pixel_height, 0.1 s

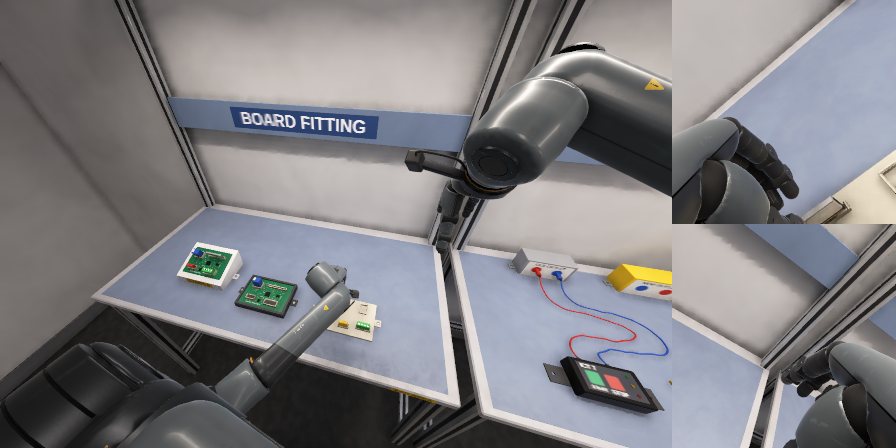R 204 266 321, 0 100 0, 43 0 90, 96, tips 17 -13 122, 29 106 123, 6 107 125, -18 107 121. L 8 669 455, 0 100 0, -26 0 -97, 13, tips 17 -32 123, 25 -62 125, 6 -61 124, -13 -40 66. Base. Camera 746, 0 63 77, 100 0 0

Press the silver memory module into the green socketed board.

R445224480 L337289076500500500499t500500500i500501500m500500500r500500500 B500500500
